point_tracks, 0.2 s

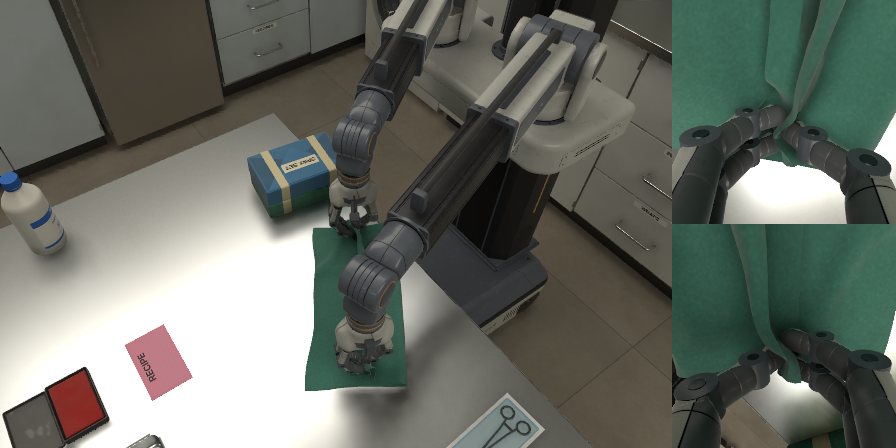R 34 8 1176, 0 64 77, -100 5 -4, 0, tips 0 -6 143, 12 7 144, -12 7 144. L 46 240 986, 1 64 77, 98 -15 11, 0, tips 0 6 144, 12 -6 145, -12 -7 145. Camera 1810, 0 -64 -77
0: (352.4, 187.3, 1.084)
1: (356.1, 226.8, 1.176)
2: (346.5, 227.3, 1.175)
3: (0.000, -0.006, 0.143)
4: (0.012, 0.007, 0.144)
5: (-0.012, 0.007, 0.144)
10: (363.9, 326.0, 0.894)
11: (367.2, 359.4, 0.987)
12: (356.0, 361.4, 0.985)
13: (0.000, 0.006, 0.144)
14: (0.012, -0.006, 0.145)
15: (-0.012, -0.007, 0.145)

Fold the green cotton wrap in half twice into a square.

0: (352.8, 188.0, 1.085)
1: (356.4, 227.5, 1.178)
2: (346.8, 227.9, 1.177)
3: (0.000, -0.001, 0.140)
4: (0.012, 0.002, 0.143)
5: (-0.012, 0.003, 0.143)
10: (363.8, 326.6, 0.895)
11: (367.2, 359.8, 0.989)
12: (356.0, 361.9, 0.986)
13: (0.000, -0.002, 0.139)
14: (0.012, 0.000, 0.143)
15: (-0.012, 0.000, 0.142)
